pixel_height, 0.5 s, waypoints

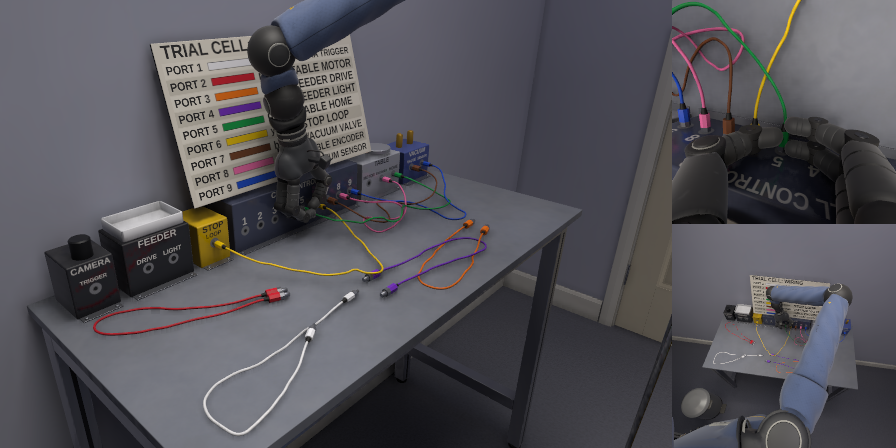R -56 461 1080, 17 97 18, -62 25 -74, 2, tips 0 -13 159, 15 10 161, -15 12 161. Camera 505, 0 41 91, 100 0 0

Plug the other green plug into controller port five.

R308211044500501500498t500518488i500485491m500484491
